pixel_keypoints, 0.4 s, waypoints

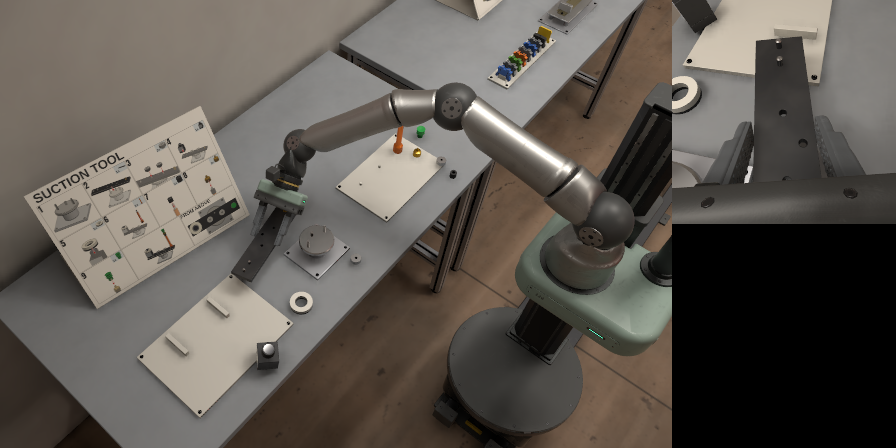R -162 28 1439, -35 93 7, -90 -36 23, 52. Base. Camera 1249, 1 -59 -81

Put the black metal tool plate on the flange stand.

R496415485480491490460471494 B500500500
